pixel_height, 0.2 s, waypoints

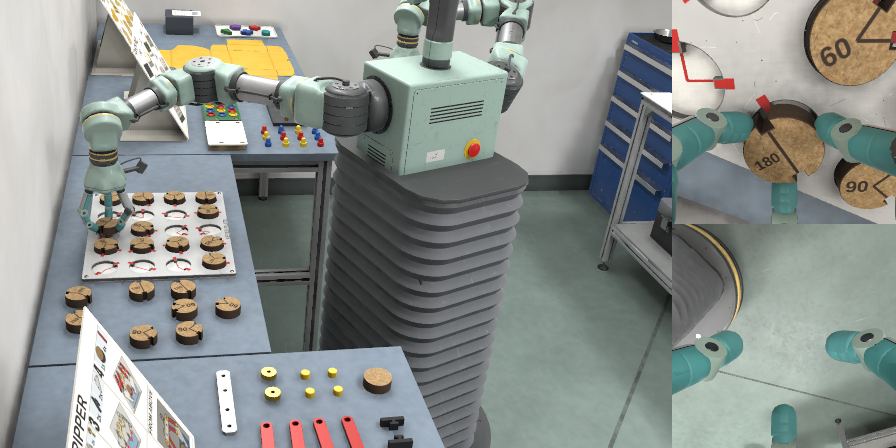R 244 753 2195, 0 100 0, 67 0 74, 59, tips 0 -38 147, 33 19 147, -33 19 146. L -444 896 1605, 0 100 0, 94 0 -33, 45, tips 0 30 146, 26 -15 146, -27 -15 146. Base. Camera 932, 4 47 88, 100 -8 0

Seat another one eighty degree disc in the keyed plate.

R400096179500500500501t500500500i499499500m501500500 L107222034500500500485t500489496i485508494m515508494 B500500500
